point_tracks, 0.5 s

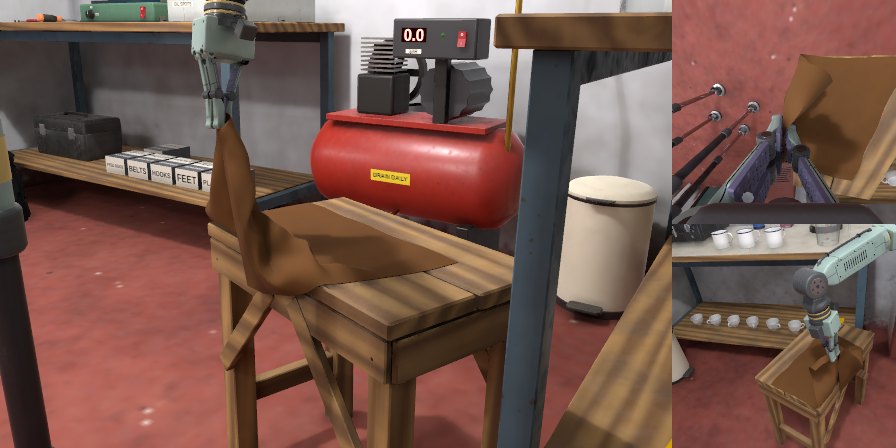R -180 -164 996, -6 99 9, 80 0 60, 2. Camera 808, 0 -96 -30
0: (222.7, 39.0, 0.986)
1: (212.7, 116.8, 0.990)
2: (225.7, 118.2, 1.003)

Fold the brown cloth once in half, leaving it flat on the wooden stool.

0: (254.0, 51.7, 1.021)
1: (246.0, 127.3, 1.028)
2: (259.2, 128.0, 1.042)
